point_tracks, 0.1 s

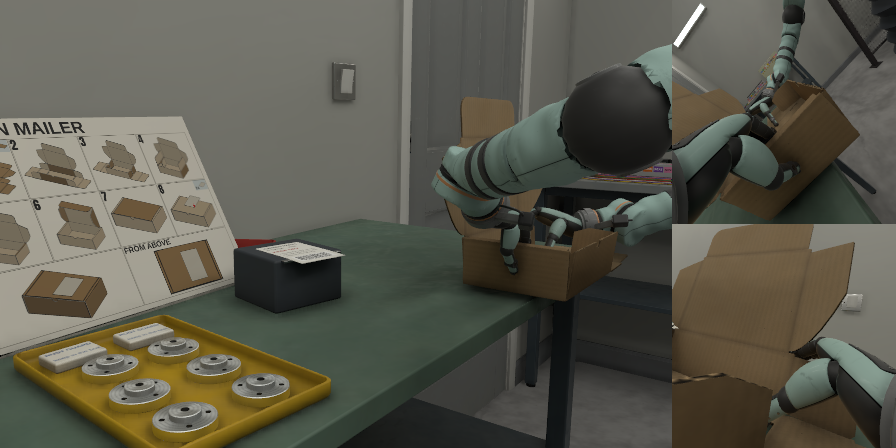R 344 34 1171, -76 60 -24, -65 -66 37, 81, tips 24 -9 104, 17 83 106, 3 90 105. L 267 61 946, 18 90 39, -59 42 -69, 5, tips 14 -31 103, 17 -47 103, 4 -48 103. Base. Camera 276, 0 -98 -18
0: (565.5, 202.3, 1.200)
1: (543.0, 259.9, 1.152)
2: (501.5, 223.1, 1.190)
3: (0.024, -0.009, 0.104)
4: (0.017, 0.083, 0.106)
5: (0.003, 0.090, 0.105)
10: (508.9, 189.7, 0.899)
11: (511.2, 267.9, 0.938)
12: (517.8, 260.3, 0.955)
13: (0.014, -0.031, 0.103)
14: (0.017, -0.047, 0.103)
15: (0.004, -0.048, 0.103)
base: (0.000, 0.000, 0.000)

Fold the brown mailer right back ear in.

0: (565.3, 210.2, 1.196)
1: (540.7, 268.4, 1.152)
2: (500.3, 230.1, 1.188)
3: (0.006, -0.021, 0.098)
4: (0.018, 0.082, 0.106)
10: (504.5, 193.2, 0.893)
11: (511.0, 267.5, 0.941)
12: (516.3, 260.2, 0.954)
13: (0.016, -0.055, 0.091)
14: (0.017, -0.031, 0.095)
15: (0.004, -0.045, 0.101)
